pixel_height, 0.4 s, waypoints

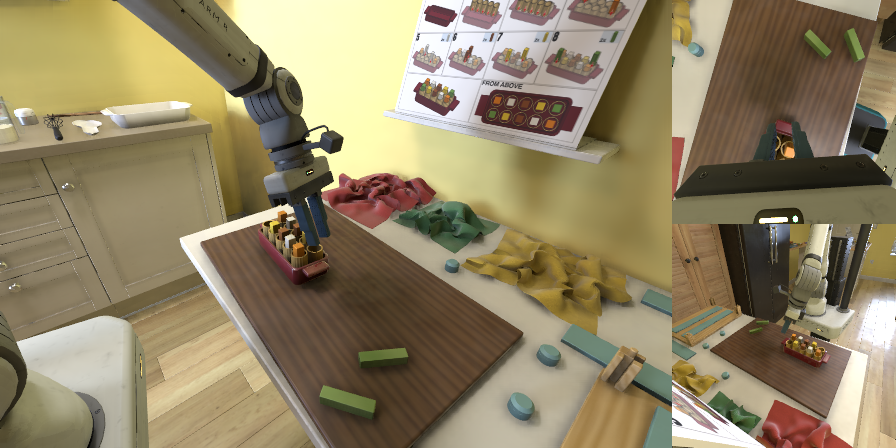R -28 282 446, 28 94 -19, -54 -1 -84, 21. Camera 404, 1 51 86, 100 -1 0

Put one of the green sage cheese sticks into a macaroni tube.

R348256118522470547500
